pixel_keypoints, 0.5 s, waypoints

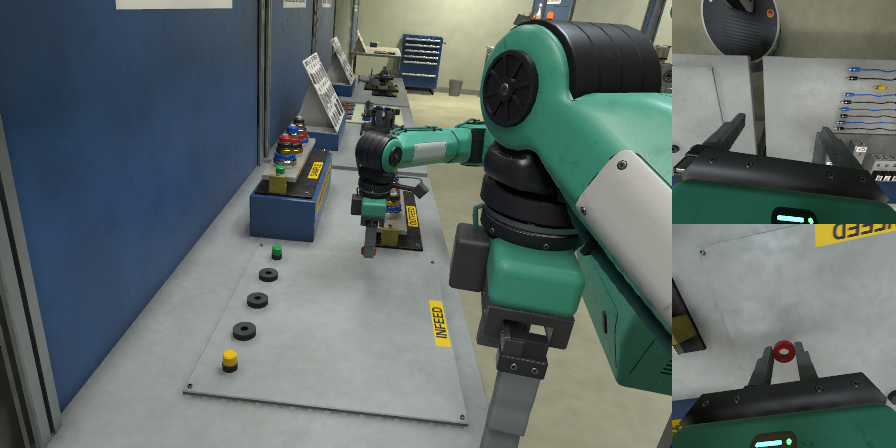R 70 50 1061, -6 91 40, -8 40 -91, 31. L 116 114 368, -6 91 41, -24 38 -89, 110. Camera 537, 7 -91 -40

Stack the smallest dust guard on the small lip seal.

R556364609550437590551441618 L693508501
